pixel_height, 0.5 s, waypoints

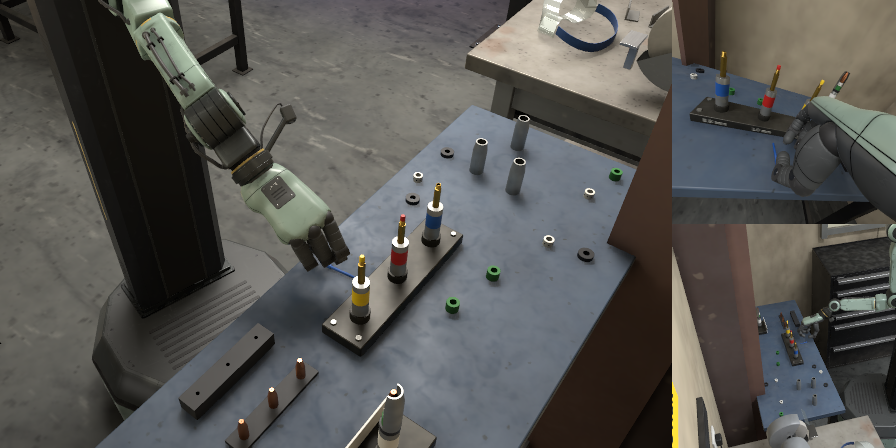R -13 730 679, 35 94 1, 53 -19 -83, 6, tips 22 38 128, 24 75 130, 8 52 89, -14 49 79. Base. Camera 767, 0 70 71, 100 0 0

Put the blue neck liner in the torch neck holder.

R328256026512563493501t500499500i500500500m500500500r500500500 B500500500
